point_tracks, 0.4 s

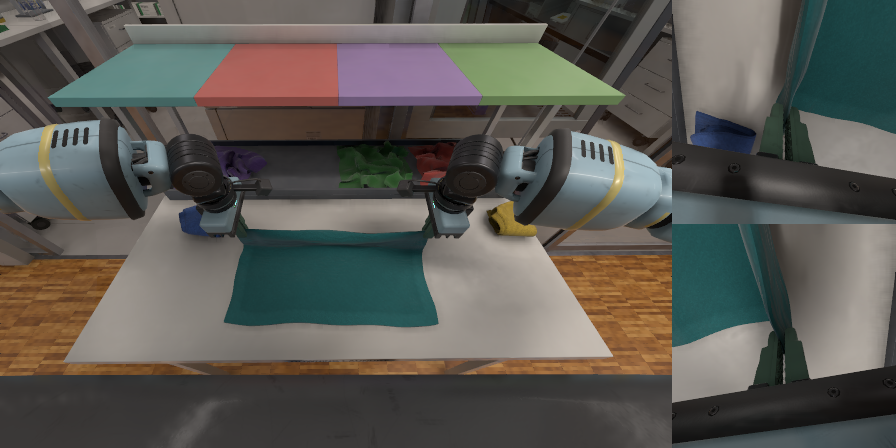R 210 17 545, 0 50 87, 0 -87 50, 5. L -215 15 547, 0 50 87, 0 87 -50, 5. Base. Head 0 52. Camera 1333, 0 -62 -78
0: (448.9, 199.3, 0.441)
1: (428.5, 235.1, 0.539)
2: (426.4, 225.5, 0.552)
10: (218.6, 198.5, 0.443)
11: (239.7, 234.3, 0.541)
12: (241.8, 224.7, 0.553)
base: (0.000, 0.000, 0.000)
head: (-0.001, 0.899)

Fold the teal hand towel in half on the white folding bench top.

0: (458.4, 228.2, 0.402)
1: (432.9, 254.2, 0.508)
2: (431.2, 243.8, 0.517)
10: (205.7, 227.2, 0.403)
11: (232.8, 253.0, 0.510)
12: (234.5, 242.6, 0.519)
head: (-0.001, 0.898)
